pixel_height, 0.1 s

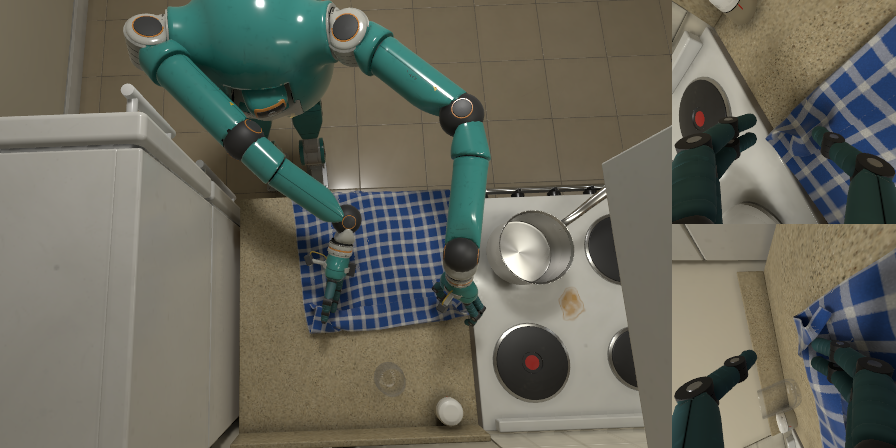R -31 1086 -8, -20 35 -92, 12 94 33, 60, tips 0 -39 146, 12 38 147, -12 38 147. L 290 1088 -3, 17 87 -47, -73 43 53, 60, tips 0 39 145, 12 -38 147, -12 -38 147. Camera 1152, -1 98 19, 100 1 0

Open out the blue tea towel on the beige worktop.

R326310066500500500501t500499500i500500500m500500500 L456308064500500500501t500500500i500500500m500499499
